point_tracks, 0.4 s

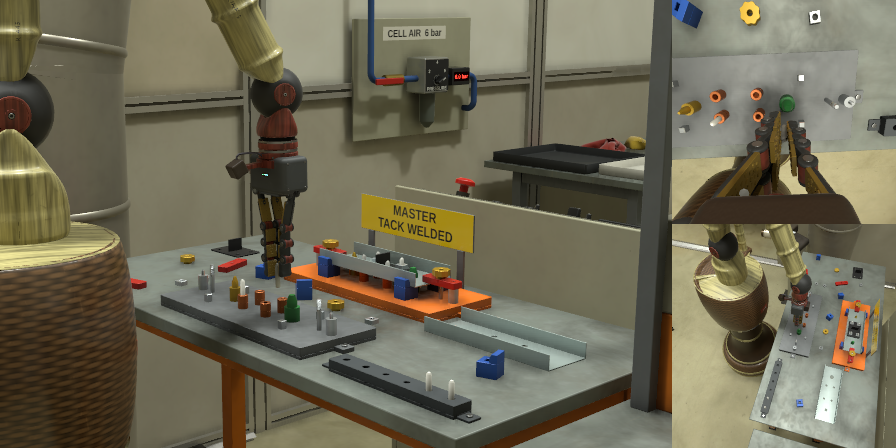R -90 66 1739, 1 98 19, 65 14 -75, 7. Base. Camera 530, 0 -98 -20
0: (278.1, 190.4, 1.716)
1: (274.8, 262.0, 1.749)
2: (285.1, 264.7, 1.729)
base: (0.000, 0.000, 0.000)

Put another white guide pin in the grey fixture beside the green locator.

0: (265.3, 200.7, 1.755)
1: (261.9, 270.2, 1.790)
2: (271.6, 273.2, 1.770)
